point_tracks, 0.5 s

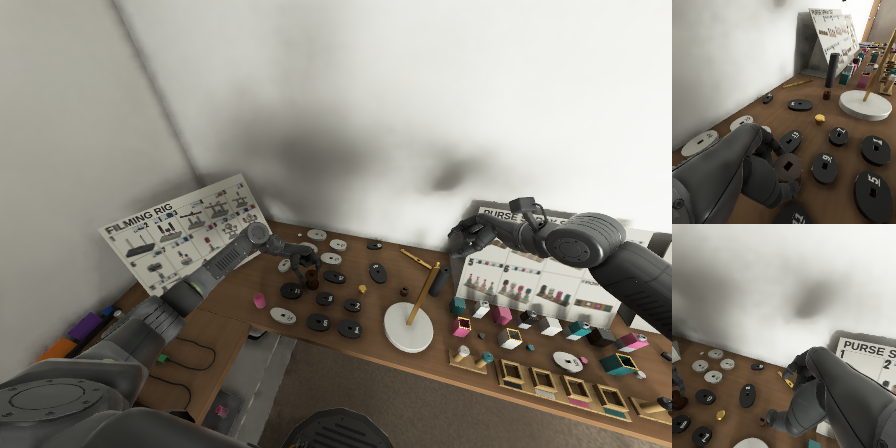R 290 47 548, -56 51 65, 23 -66 72, 31, tips 15 15 124, 15 78 126, 6 44 74, -10 40 66, -21 39 59. L -84 166 741, 34 90 27, -77 43 -47, 23, tips 15 -21 125, 14 -74 125, 7 -44 69, -10 -40 61, -21 -39 55. Base. Head 15 42. Camera 1440, 0 -74 -67
0: (505.2, 216.2, 0.470)
1: (455.2, 250.0, 0.530)
2: (452.1, 235.0, 0.567)
3: (0.015, 0.015, 0.124)
4: (0.015, 0.078, 0.126)
5: (0.006, 0.044, 0.074)
6: (-0.010, 0.040, 0.066)
7: (-0.021, 0.039, 0.059)
10: (295.5, 241.3, 0.708)
11: (304.2, 276.7, 0.731)
12: (314.9, 269.8, 0.751)
13: (0.015, -0.021, 0.125)
14: (0.014, -0.074, 0.125)
15: (0.007, -0.044, 0.069)
16: (-0.010, -0.040, 0.061)
17: (-0.021, -0.039, 0.055)
base: (0.000, 0.000, 0.000)
head: (0.264, 0.724)

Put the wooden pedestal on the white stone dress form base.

0: (505.3, 216.2, 0.470)
1: (455.2, 250.0, 0.530)
2: (452.2, 235.0, 0.567)
3: (0.016, 0.015, 0.124)
6: (-0.010, 0.041, 0.066)
7: (-0.021, 0.039, 0.060)
10: (296.2, 235.3, 0.685)
11: (307.4, 270.7, 0.711)
12: (314.5, 266.1, 0.724)
13: (0.017, -0.044, 0.119)
14: (0.018, -0.050, 0.119)
15: (0.007, -0.044, 0.064)
16: (-0.010, -0.041, 0.057)
17: (-0.021, -0.040, 0.052)
head: (0.266, 0.724)
